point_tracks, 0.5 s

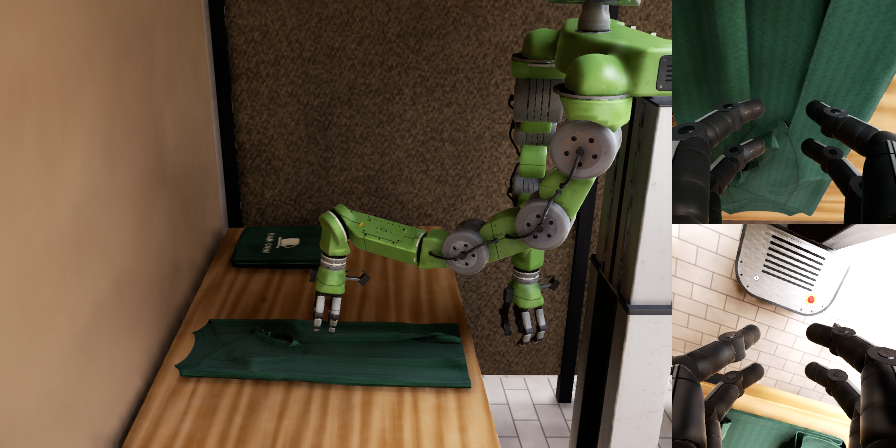R 443 266 1669, 3 93 37, 33 34 -88, 35, tips 18 -26 146, 18 26 146, -18 26 146, -18 -26 146. L -29 236 1672, -14 93 33, 3 34 -94, 32, tips 18 25 147, 18 -24 147, -18 -24 147, -18 24 147. Base. Camera 1731, -3 -93 -37
0: (523.5, 289.4, 1.624)
1: (513.5, 328.6, 1.693)
2: (526.6, 339.7, 1.644)
3: (0.018, -0.026, 0.146)
4: (0.018, 0.026, 0.146)
5: (-0.018, 0.026, 0.146)
6: (-0.018, -0.026, 0.146)
10: (330.0, 275.9, 1.632)
11: (323.3, 326.5, 1.647)
12: (323.0, 316.1, 1.697)
13: (0.018, 0.025, 0.147)
14: (0.018, -0.024, 0.147)
15: (-0.018, -0.024, 0.147)
16: (-0.018, 0.024, 0.147)
base: (0.000, 0.000, 0.000)

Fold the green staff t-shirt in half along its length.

0: (514.1, 283.3, 1.633)
1: (502.4, 322.6, 1.702)
2: (518.7, 333.4, 1.654)
3: (0.018, -0.027, 0.147)
4: (0.018, 0.027, 0.147)
5: (-0.018, 0.027, 0.147)
6: (-0.018, -0.027, 0.147)
10: (344.0, 277.9, 1.605)
11: (335.9, 329.5, 1.620)
12: (340.2, 318.0, 1.675)
13: (0.018, 0.027, 0.147)
14: (0.018, -0.027, 0.147)
15: (-0.018, -0.027, 0.147)
16: (-0.018, 0.027, 0.147)
